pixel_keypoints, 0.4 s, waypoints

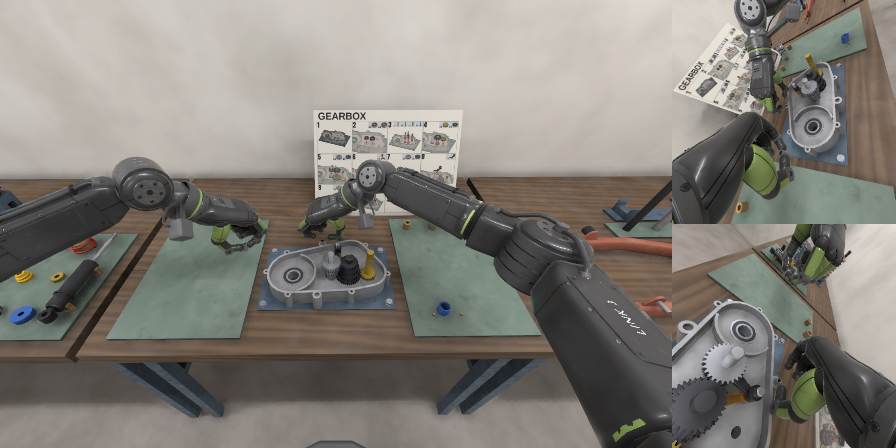R -37 38 669, -6 67 74, -99 -10 1, 15, tips 17 25 105, 17 66 107, 7 43 74, -10 40 66, -21 39 59. L -186 51 560, 0 73 68, -81 40 -42, 0, tips 17 -35 106, 19 -56 108, 6 -44 68, -10 -41 61, -21 -41 55. Base. Head 0 43. Camera 540, 0 -73 -68

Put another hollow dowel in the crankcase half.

R486460479489515482478513482t500503501i500500500m500500501r500500499l501500499 L395468500t499498499i501503499m500500500r500500499l500500500 B500500500 E501500
